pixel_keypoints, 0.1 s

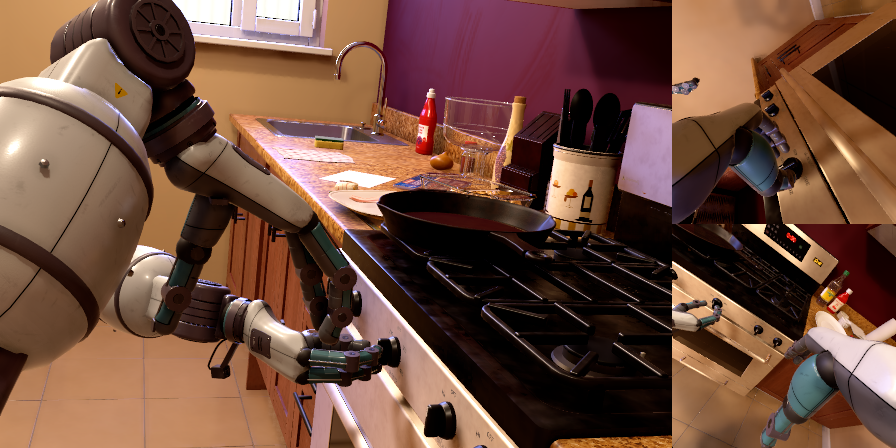R -78 83 683, -10 97 23, 96 4 26, 119, tips 21 -13 152, 30 130 154, 6 130 155. L 38 184 1080, 96 4 26, -24 -24 94, 31, tips 22 -32 153, 30 -83 155, 6 -84 154. Camera 1254, 10 -97 -23

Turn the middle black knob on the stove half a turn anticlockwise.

R423441500 L452695503530684500539703507t500498500i500506500m500504500
